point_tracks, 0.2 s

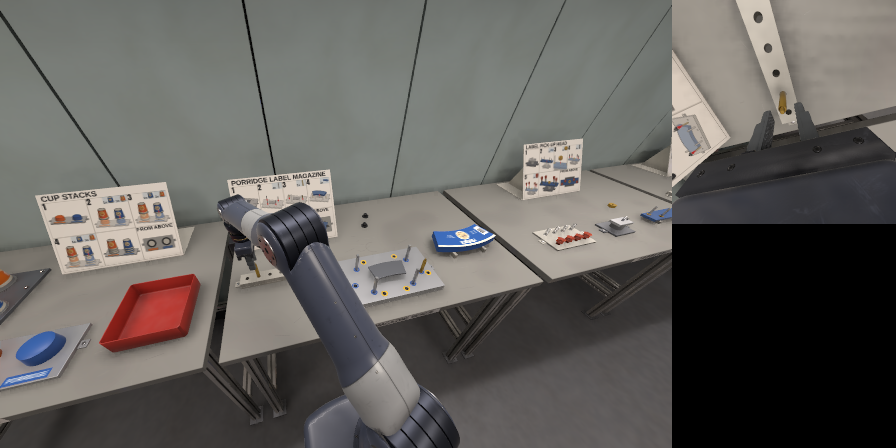R -287 132 771, 0 78 63, 24 61 -75, 32. Base. Head -14 39. Camera 1553, 0 -78 -63
0: (242.5, 235.4, 0.695)
1: (251.9, 255.8, 0.790)
2: (251.3, 267.0, 0.751)
base: (0.000, 0.000, 0.000)
head: (-0.250, 0.680)

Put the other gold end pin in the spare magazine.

0: (245.0, 241.4, 0.712)
1: (253.7, 260.6, 0.807)
2: (253.3, 271.9, 0.768)
base: (0.000, 0.000, -0.001)
